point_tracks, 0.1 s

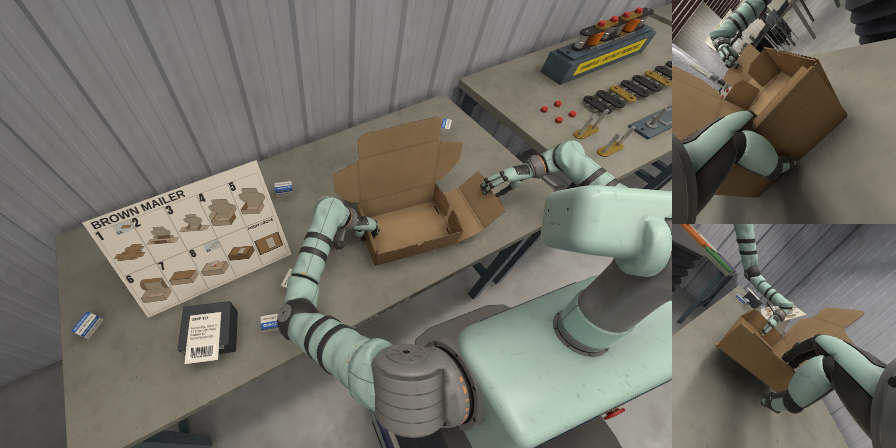R 459 -93 1001, -44 55 71, -89 -17 -42, 41, tips 13 12 104, 18 66 105, 3 66 105. L 94 44 1026, 9 54 84, -95 29 -8, 3, tips 11 -31 103, 15 -47 103, 5 -47 102. Base. Camera 896, -2 -56 -83
0: (525.0, 164.2, 0.915)
1: (498.0, 193.6, 1.014)
2: (483.6, 189.3, 0.988)
3: (0.013, 0.012, 0.104)
4: (0.018, 0.066, 0.105)
5: (0.003, 0.066, 0.105)
10: (365.5, 215.6, 0.926)
11: (362.6, 238.9, 1.025)
12: (369.9, 236.6, 1.027)
13: (0.011, -0.031, 0.103)
14: (0.015, -0.047, 0.103)
15: (0.005, -0.047, 0.102)
base: (0.000, 0.000, 0.000)

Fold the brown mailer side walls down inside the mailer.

0: (515.2, 169.6, 0.928)
1: (487.9, 198.3, 1.024)
2: (474.4, 194.1, 0.996)
3: (0.013, 0.013, 0.104)
10: (365.3, 216.3, 0.928)
11: (363.2, 239.3, 1.028)
12: (369.5, 237.3, 1.030)
13: (0.012, -0.059, 0.089)
14: (0.017, -0.032, 0.097)
15: (0.004, -0.039, 0.097)
